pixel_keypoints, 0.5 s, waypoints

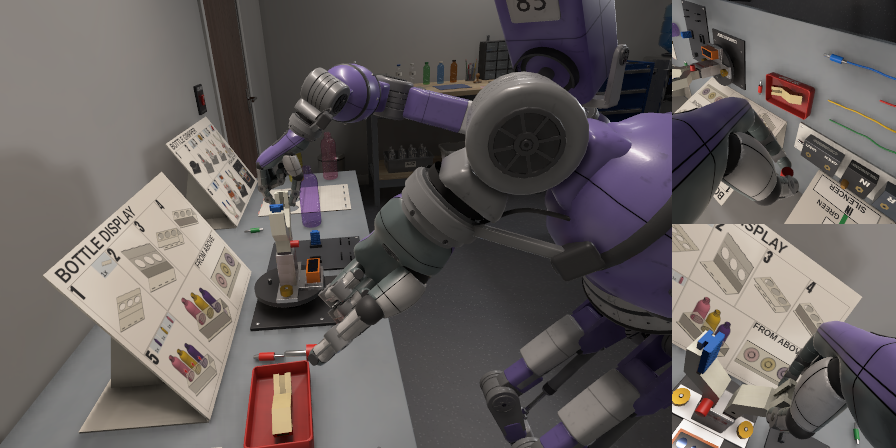R -107 -46 831, 8 92 38, -100 8 3, 11, tips 15 28 124, 15 63 125, 6 44 63, -10 43 56. L -9 103 349, -72 69 -12, -1 -19 -98, 1, tips 15 -35 124, 16 -59 126, 7 -44 66, -10 -42 59. Base. Camera 1354, -7 -91 -41

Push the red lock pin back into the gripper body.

R438379497451467500440468500t502515496i503485495m500500500r500500500 L588534497488686507489682494t500494498i501506498m500499500r500500500 B501499500
